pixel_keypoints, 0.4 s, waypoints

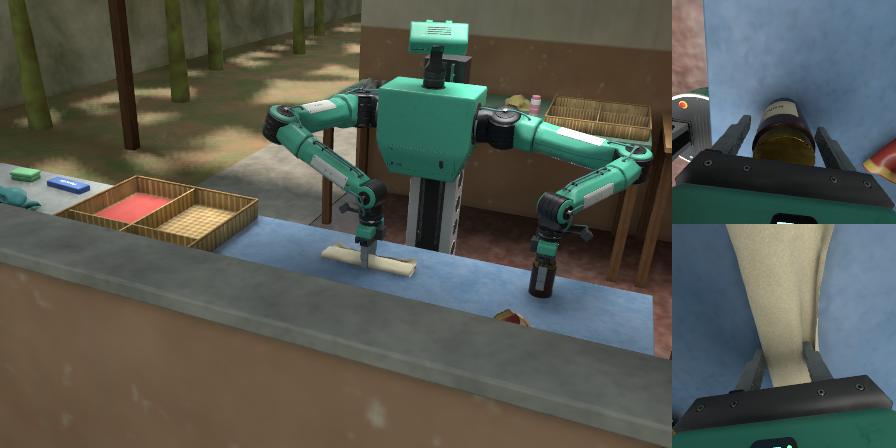R 95 105 1916, -2 91 41, 41 -37 83, 51. L 567 147 1778, -3 91 41, -40 37 -84, 90. Base. Camera 903, 2 -91 -41

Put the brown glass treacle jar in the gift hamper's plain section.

R533496500528558502534545498 L711520500701590504706567497 B500500500
